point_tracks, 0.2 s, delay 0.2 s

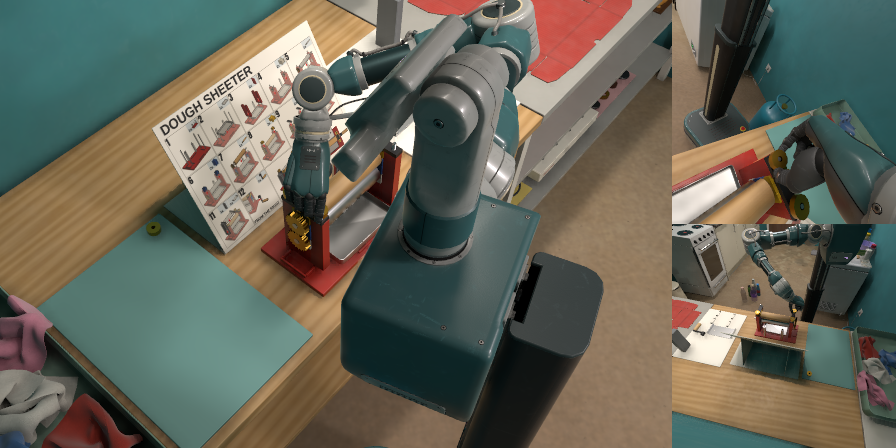R -32 -26 1305, 0 61 79, -10 79 -60, 12, tips 11 28 124, 17 65 126, 6 45 69, -10 41 62, -22 41 56. Base. Camera 1220, 0 -60 -80
0: (316.1, 163.6, 1.210)
1: (318.3, 201.6, 1.315)
2: (316.3, 215.4, 1.296)
3: (0.011, 0.028, 0.124)
4: (0.017, 0.065, 0.126)
5: (0.006, 0.045, 0.069)
6: (-0.010, 0.041, 0.062)
7: (-0.022, 0.041, 0.056)
base: (0.000, 0.000, 0.000)

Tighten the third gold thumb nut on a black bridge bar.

0: (316.6, 163.6, 1.210)
1: (318.9, 199.8, 1.317)
2: (316.4, 217.1, 1.293)
3: (0.014, 0.022, 0.124)
4: (0.016, 0.069, 0.126)
7: (-0.021, 0.041, 0.056)
